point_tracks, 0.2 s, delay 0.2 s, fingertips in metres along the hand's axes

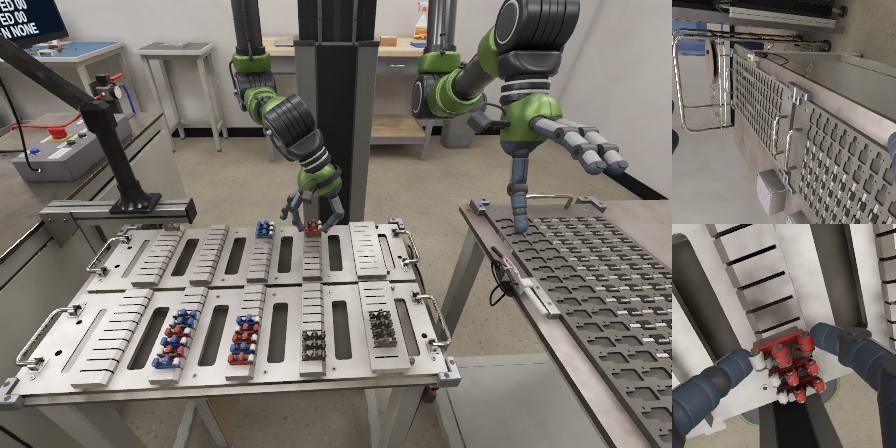R -50 0 727, -15 79 60, -97 -23 5, 59, tips 0 -27 145, 12 24 150, -12 74 147. L 268 -33 395, 5 91 -42, -5 42 91, 126, tips 0 75 145, 12 -74 147, -12 -74 147. Base. Camera 512, 2 -80 -61
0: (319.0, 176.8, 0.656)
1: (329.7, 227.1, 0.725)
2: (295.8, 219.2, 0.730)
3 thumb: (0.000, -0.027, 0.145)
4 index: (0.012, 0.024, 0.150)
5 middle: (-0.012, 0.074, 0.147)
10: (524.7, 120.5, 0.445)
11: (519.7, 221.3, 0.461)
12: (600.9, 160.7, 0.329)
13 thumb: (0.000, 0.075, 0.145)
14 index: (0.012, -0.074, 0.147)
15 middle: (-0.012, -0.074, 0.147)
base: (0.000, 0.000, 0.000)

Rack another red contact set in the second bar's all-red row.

0: (318.6, 181.1, 0.662)
1: (326.2, 230.0, 0.731)
2: (298.7, 223.7, 0.735)
3 thumb: (0.000, -0.024, 0.144)
4 index: (0.012, 0.020, 0.149)
10: (524.5, 120.4, 0.445)
11: (519.5, 221.2, 0.461)
12: (600.6, 160.5, 0.329)
